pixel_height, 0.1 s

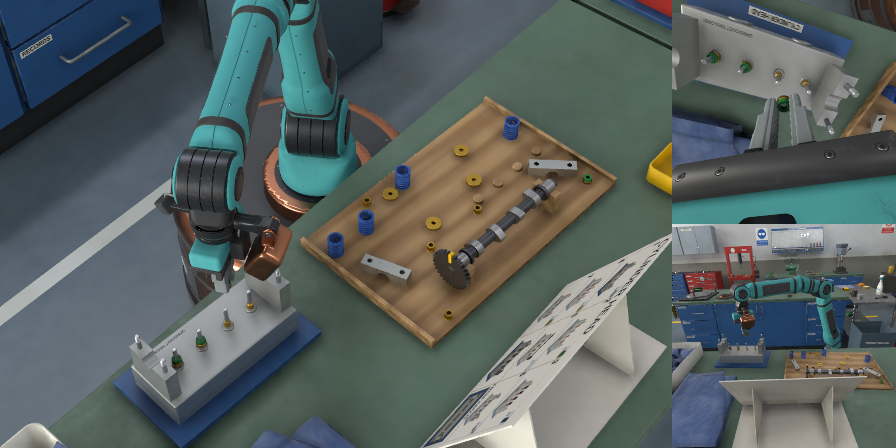R -201 1349 1027, 0 100 0, 26 0 97, 14. Camera 1533, -2 77 64, 100 2 0

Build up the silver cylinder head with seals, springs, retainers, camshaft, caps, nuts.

R221294152499500500486
